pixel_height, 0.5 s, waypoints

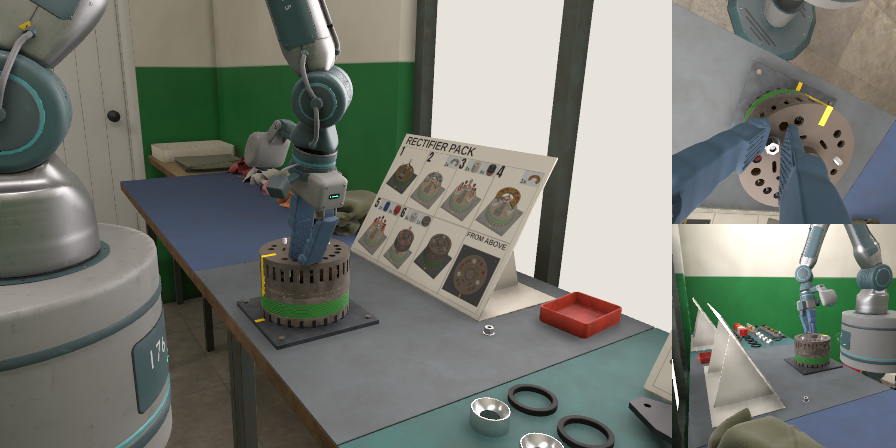R -55 269 792, -15 97 21, -57 -26 78, 17. Camera 399, 0 27 96, 100 0 0

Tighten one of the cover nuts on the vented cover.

R301251132499434501500
